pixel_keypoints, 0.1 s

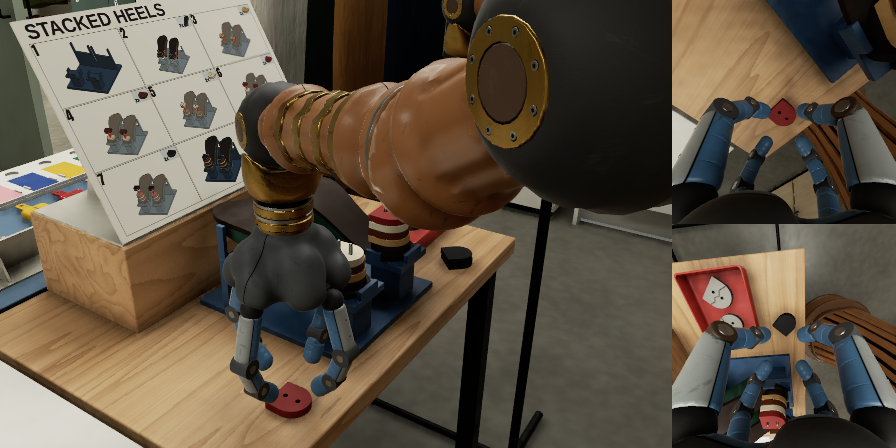R 185 -42 1027, 1 90 43, 9 43 -90, 59, tips 0 -39 179, 39 0 179, 0 40 179, -39 0 179. L -50 161 758, 1 90 43, 56 -36 74, 58, tips 0 38 179, 39 0 179, 0 -39 179, -38 0 179. Camera 529, -1 -90 -44

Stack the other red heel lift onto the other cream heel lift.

R627381518614475517629506519t500500500i500500500m500500500r500500500 L450595509476703511432761507t500500500i500500500m500500500r500500500
